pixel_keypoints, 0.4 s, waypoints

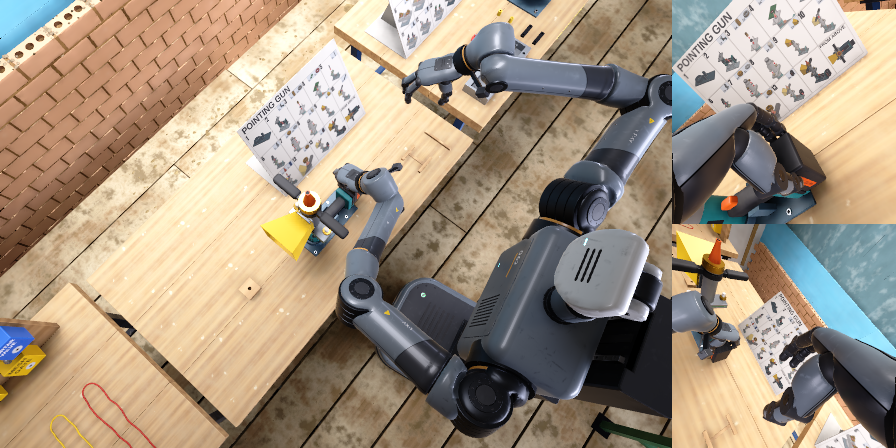R 226 -318 1044, 0 29 96, -98 -18 6, 66, tips 17 6 124, 27 88 125, 6 89 124, -13 40 67. L 49 -124 1296, 1 30 95, 75 63 -20, 51, tips 17 -11 124, 26 -79 124, 6 -79 124, -14 -43 56. Base. Camera 1302, 0 -29 -96

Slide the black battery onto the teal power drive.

R598265501606315500569307501t500500500i500500500m500500500r500500500 L516415500521448501507431499t503459489i499519496m500522493r500500500 B500500500
